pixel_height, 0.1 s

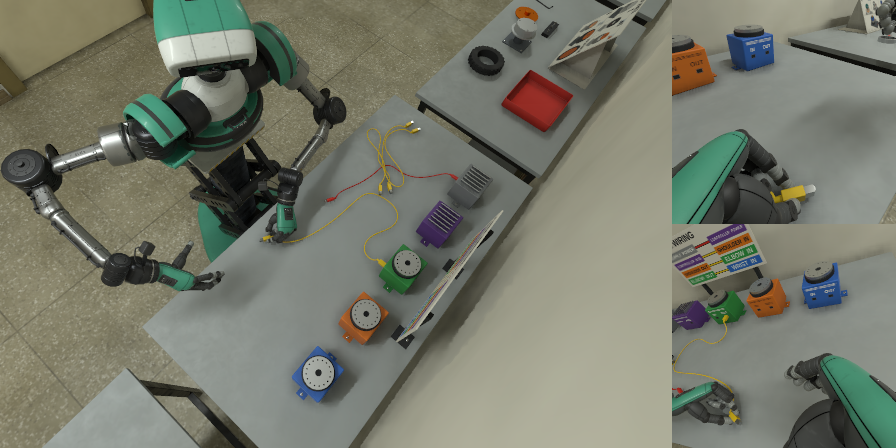R -276 1017 360, 41 57 71, 71 29 -64, 96, tips 15 -12 123, 21 106 124, 4 106 125, -13 107 122, -28 104 102. L -124 1186 506, -52 82 -24, -43 0 90, 1, tips 15 -33 124, 16 -55 126, 6 -44 72, -10 -40 64, -21 -40 57. Base. Camera 1207, 8 90 43, 100 -9 0

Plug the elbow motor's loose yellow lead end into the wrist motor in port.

R204259190500500500500t500500500 L268234043505491503499t501490497i501509496m500500497r500500497l500500499
